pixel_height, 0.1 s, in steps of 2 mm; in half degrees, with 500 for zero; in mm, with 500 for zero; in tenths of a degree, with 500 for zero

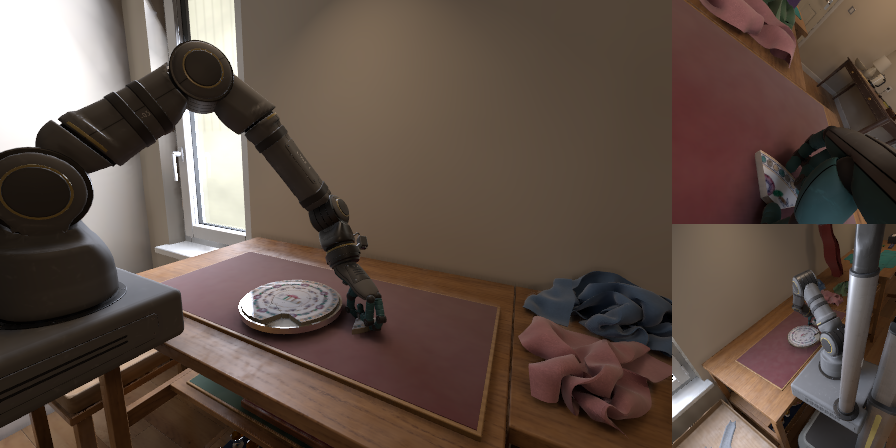R 55 302 515, 0 100 0, 53 0 -85, 22, tips 13 15 90, 14 63 91, 5 37 62. Base. Camera 1096, 0 22 98, 100 -1 0

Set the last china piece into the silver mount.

R363326395500500500499t500499500i500499500m500499500
